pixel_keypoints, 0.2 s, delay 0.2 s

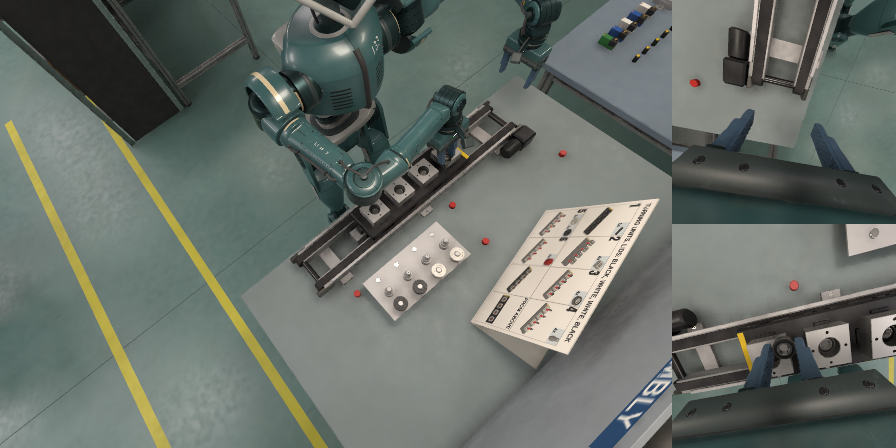R 324 -199 1039, 23 49 84, -77 62 -15, 31. L 534 -441 1057, 13 38 92, -62 -69 37, 80. Base. Camera 1943, -13 -38 -92

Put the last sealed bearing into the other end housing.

R611341523614379520605391522 L692227500 B500500500
